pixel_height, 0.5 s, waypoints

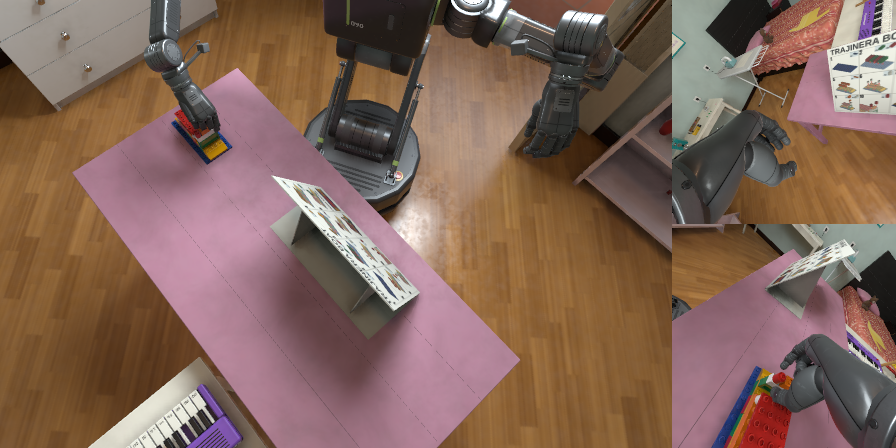R -330 1115 745, 0 100 0, 66 0 -75, 18, tips 15 23 124, 16 70 126, 6 44 67, -10 40 60, -22 40 54. L 430 814 513, 0 100 0, 8 0 100, 26, tips 15 -26 124, 21 -67 126, 4 -67 125, -12 -68 122, -28 -70 109. Base. Camera 1223, 2 93 37, 100 -3 0

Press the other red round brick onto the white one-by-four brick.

R207114146500500500501t500499500i500501500m500500506r500500503l500499504 L529140408500500500500t500500500i500499500m500500501r500499500l500500500 B500500500
